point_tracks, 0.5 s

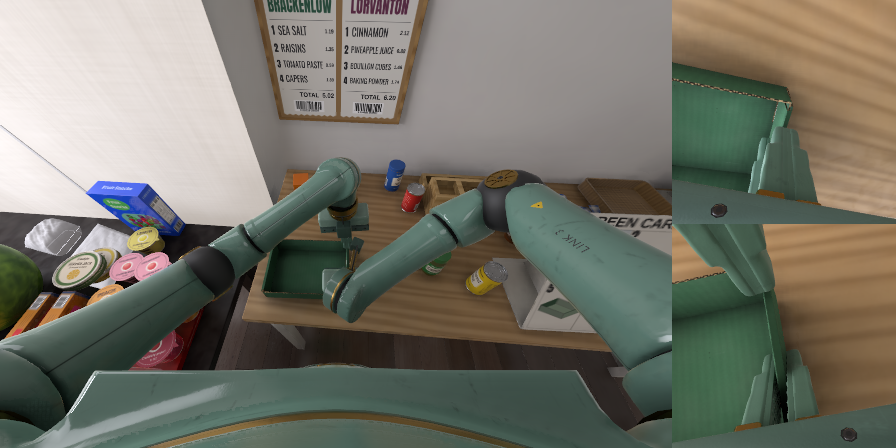R 31 127 603, 4 1 100, 100 -1 -4, 7. L 29 50 587, 11 66 74, 99 -6 -10, 0. Base. Head 0 54. Camera 589, 0 -58 -81
0: (346.9, 281.2, 0.483)
1: (341.5, 270.2, 0.603)
2: (351.6, 270.2, 0.602)
10: (342.0, 209.7, 0.498)
11: (350.0, 241.7, 0.586)
12: (342.4, 242.1, 0.588)
base: (0.000, 0.000, 0.000)
head: (-0.001, 0.948)

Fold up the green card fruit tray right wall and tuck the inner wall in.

0: (346.8, 281.2, 0.483)
1: (341.3, 270.2, 0.604)
2: (351.8, 270.2, 0.602)
10: (341.9, 214.8, 0.511)
11: (349.7, 245.4, 0.599)
12: (342.3, 245.7, 0.601)
